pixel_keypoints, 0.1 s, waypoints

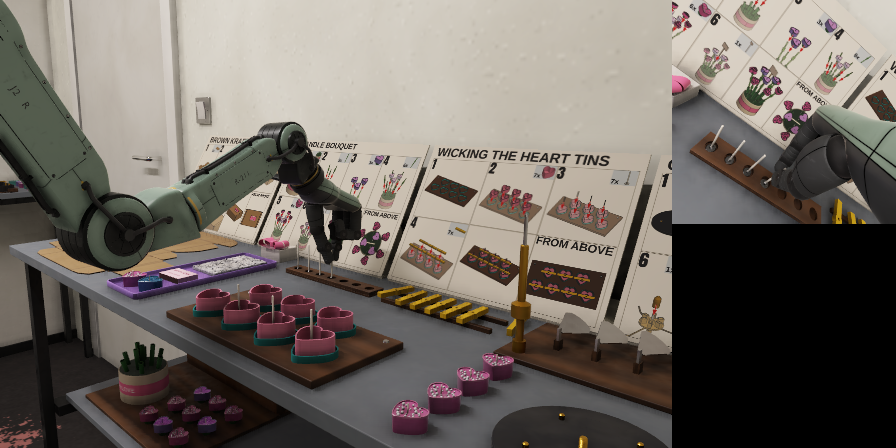R -7 58 1143, 5 97 23, 72 -19 67, 0, tips 19 46 149, 22 64 150, 8 53 85, -13 49 75. Base. Camera 329, 0 -98 -19

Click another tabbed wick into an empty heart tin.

R492453499492544500499540500t501507498i501493498m500500496r500500497 B500500500
